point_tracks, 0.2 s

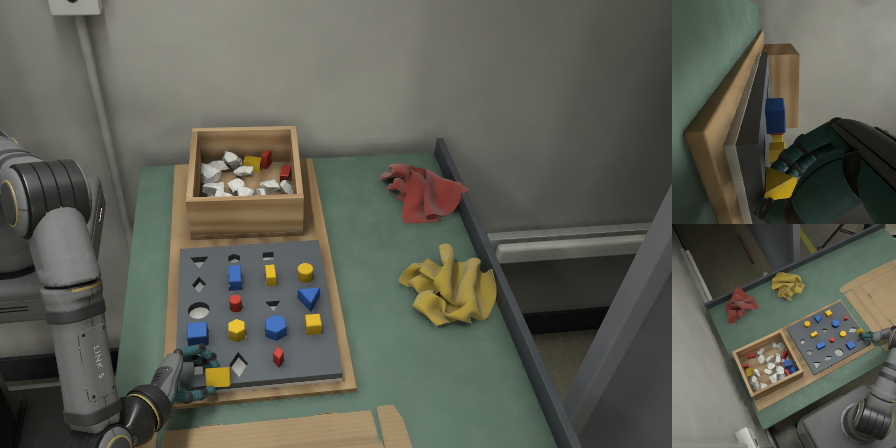R -192 232 999, 63 26 74, -9 -91 40, 23, tips 13 21 104, 18 57 106, 3 56 105. Base. Camera 897, 5 -74 -67
0: (140.7, 368.9, 0.910)
1: (207.9, 391.0, 0.990)
2: (207.5, 362.4, 1.007)
3: (0.013, 0.021, 0.104)
4: (0.018, 0.057, 0.106)
5: (0.003, 0.056, 0.105)
base: (0.000, 0.000, 0.000)

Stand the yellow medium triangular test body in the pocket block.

0: (140.0, 361.5, 0.902)
1: (207.3, 379.1, 0.985)
2: (207.0, 360.5, 0.996)
3: (0.014, 0.028, 0.103)
4: (0.018, 0.051, 0.104)
5: (0.004, 0.054, 0.104)
